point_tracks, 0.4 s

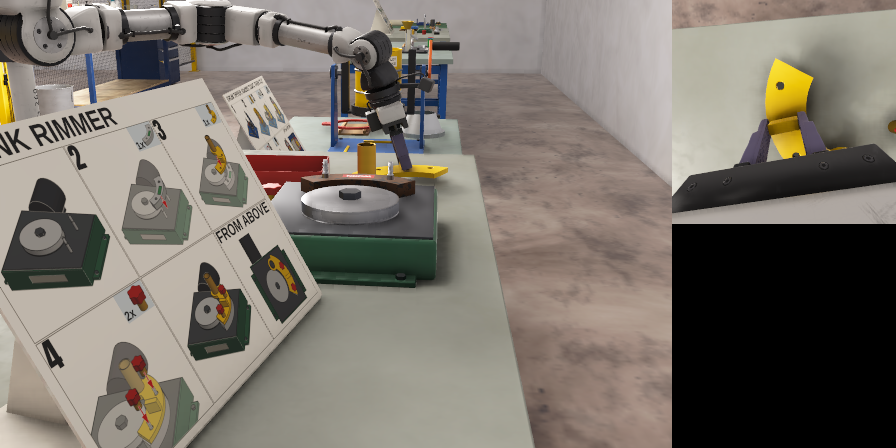R 134 -126 1460, 31 90 32, 6 32 -95, 38. Base. Camera 369, -1 -95 -31
0: (385.4, 101.9, 1.422)
1: (400.9, 156.1, 1.487)
2: (405.0, 162.9, 1.433)
base: (0.000, 0.000, 0.000)

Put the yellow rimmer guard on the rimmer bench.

0: (385.6, 109.3, 1.428)
1: (401.9, 165.5, 1.474)
2: (403.4, 167.9, 1.455)
